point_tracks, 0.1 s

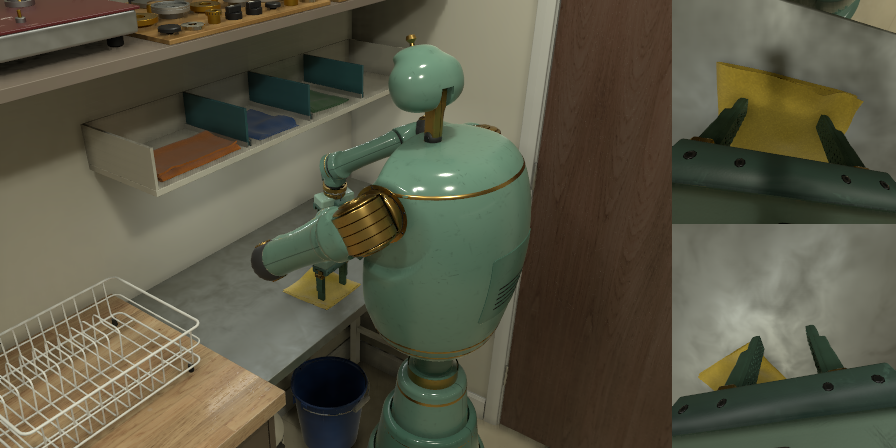R -10 12 1985, -5 83 55, 85 -26 47, 52. L -10 177 1859, 1 88 48, -61 39 -69, 85. Base. Camera 1919, -1 -88 -48
0: (333.4, 192.3, 1.918)
1: (321.1, 230.3, 1.968)
2: (341.8, 223.9, 2.001)
10: (330.8, 249.6, 1.802)
11: (319.6, 295.4, 1.823)
12: (342.7, 278.3, 1.896)
base: (0.000, 0.000, 0.000)

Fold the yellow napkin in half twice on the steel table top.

0: (333.2, 192.2, 1.918)
1: (320.9, 230.3, 1.967)
2: (341.7, 223.9, 2.001)
10: (331.4, 250.2, 1.801)
11: (320.1, 296.1, 1.823)
12: (343.2, 279.0, 1.895)
